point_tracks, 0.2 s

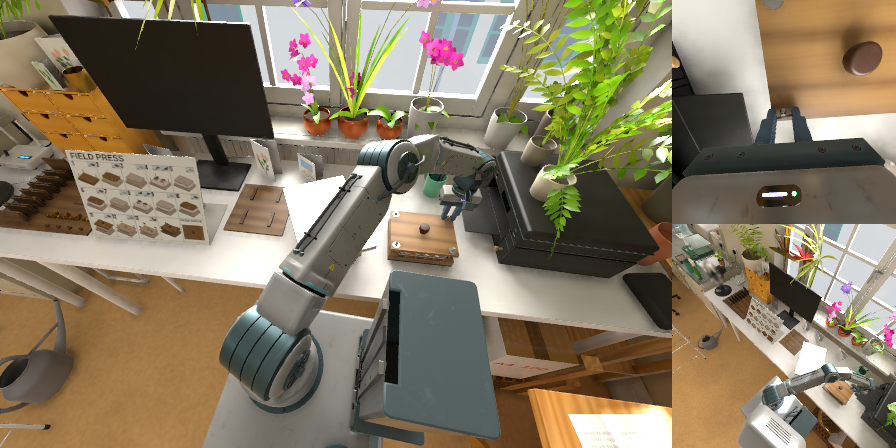R 382 -27 885, 0 61 79, -99 -9 7, 21. Base. Head -80 53. Camera 773, 0 -61 -80
0: (461.4, 190.1, 0.790)
1: (454.0, 215.7, 0.883)
2: (441.5, 214.5, 0.886)
base: (0.000, 0.000, 0.000)
head: (-1.400, 0.919)

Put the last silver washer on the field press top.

0: (462.7, 187.7, 0.782)
1: (451.9, 213.5, 0.876)
2: (445.8, 212.9, 0.878)
